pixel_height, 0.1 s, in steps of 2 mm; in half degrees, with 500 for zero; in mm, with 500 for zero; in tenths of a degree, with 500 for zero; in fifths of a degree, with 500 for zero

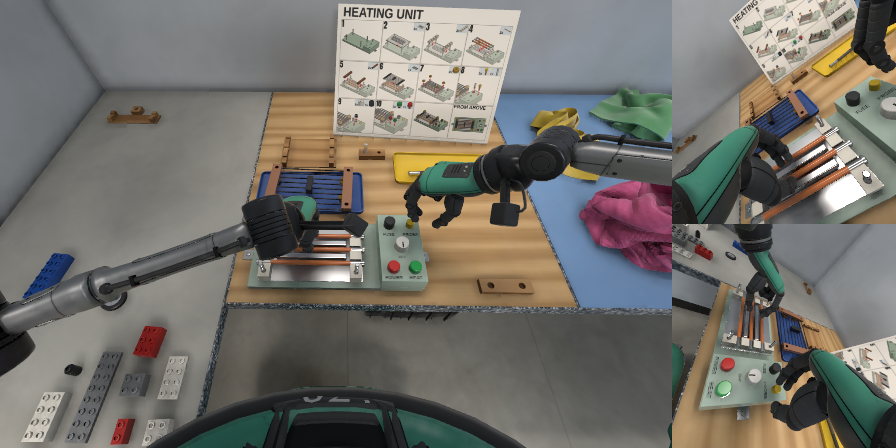R 168 456 330, 0 100 0, -86 0 52, 22, tips 15 28 125, 23 66 125, 7 65 125, -10 40 66, -22 39 59. L -49 495 308, 6 100 0, -2 0 -100, 20, tips 15 -29 124, 24 -64 126, 6 -64 126, -10 -40 66, -21 -39 60. Base. Head 0 52. Camera 1363, 0 82 57, 100 0 0

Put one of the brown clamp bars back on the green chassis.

R423216452500500500504t500497500i500503500m500503500r500500499l500500500 L307234437500500500502t500502500i500498500m500498500r500500500l500500500
